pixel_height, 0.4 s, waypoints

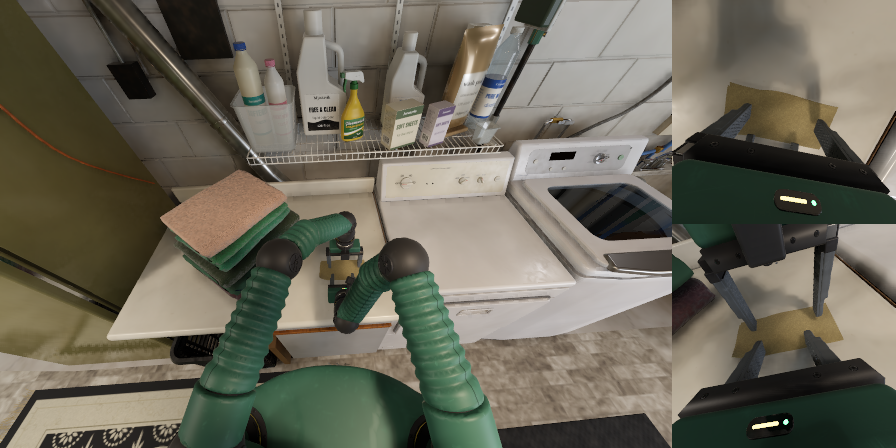R 13 818 427, -2 57 82, 100 0 2, 68. L 21 809 482, 0 100 0, 100 0 2, 108. Base. Head 2 49. Camera 837, -1 76 66, 100 2 0

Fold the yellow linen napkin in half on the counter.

R342277014499500501500 L343263029501500501500 B500500500
